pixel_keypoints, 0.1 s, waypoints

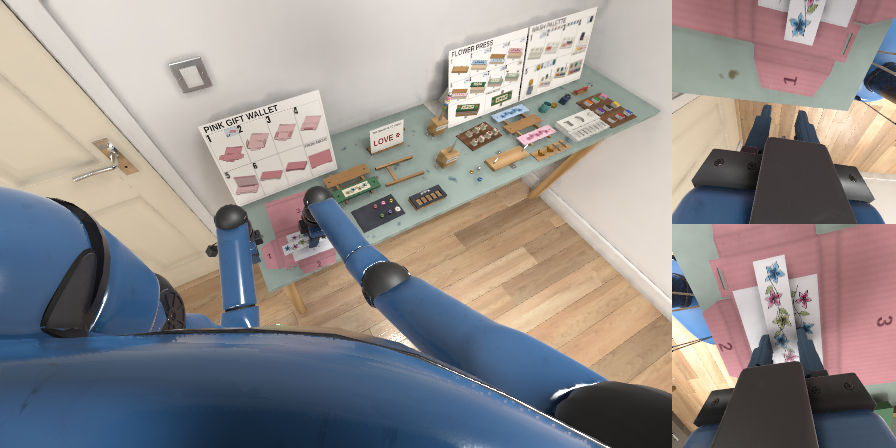R -87 52 914, -16 54 83, -38 -81 45, 37. L -265 98 851, -2 49 87, 38 81 -45, 36. Base. Head 13 61. Camera 844, 0 -48 -87

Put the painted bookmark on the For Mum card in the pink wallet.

R477492499477533497472509502 L407519500421557497416531502 B500500500 E495498
